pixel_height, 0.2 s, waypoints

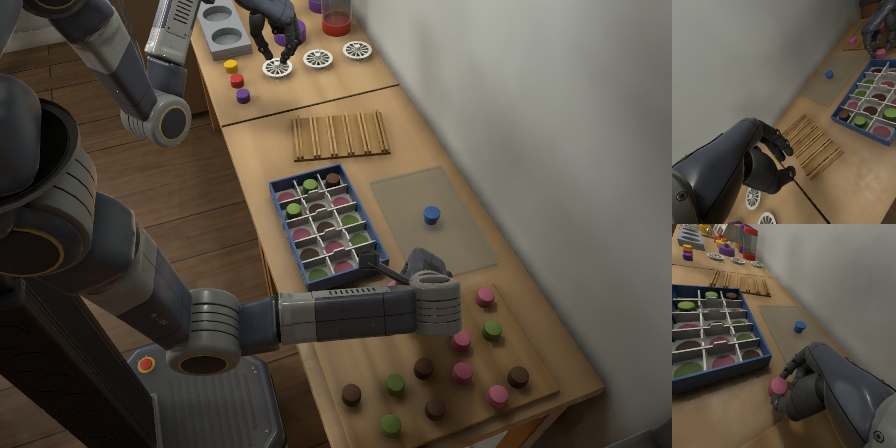R 108 822 501, -28 95 17, 43 -4 90, 13, tips 15 27 124, 15 67 126, 6 43 74, -10 40 66, -22 39 60. L -114 640 908, 0 100 0, -100 0 5, 13, tips 15 -33 124, 24 -61 126, 6 -61 126, -10 -40 66, -22 -39 59. Base. Camera 852, 0 79 61, 100 0 0

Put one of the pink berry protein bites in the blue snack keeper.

R398285030500500500498t500502499i500498499m500500498r500500498l501500499 L275053211500500500501t500500500i500501500m500500500r500500500l500500500 B500500500
